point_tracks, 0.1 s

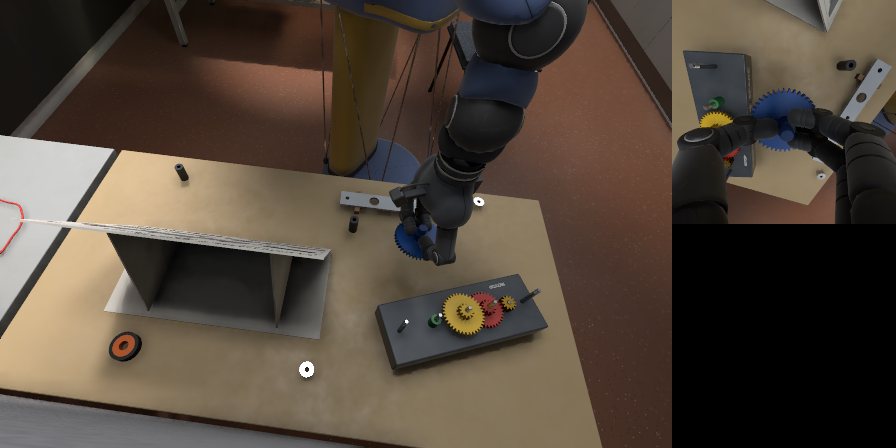R 149 22 587, -5 53 85, -22 -83 51, 9, tips 0 -18 158, 15 13 160, -15 14 160. Base. Camera 1472, 4 -53 -85
0: (440.7, 194.8, 0.485)
1: (422.0, 242.5, 0.580)
2: (416.3, 228.6, 0.595)
3: (0.000, -0.018, 0.158)
4: (0.015, 0.013, 0.160)
5: (-0.015, 0.014, 0.160)
base: (0.000, 0.000, 0.000)

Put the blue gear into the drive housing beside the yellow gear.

0: (455.4, 219.0, 0.461)
1: (432.7, 262.8, 0.557)
2: (428.3, 252.4, 0.568)
3: (0.000, -0.013, 0.156)
4: (0.015, 0.009, 0.158)
5: (-0.015, 0.008, 0.157)
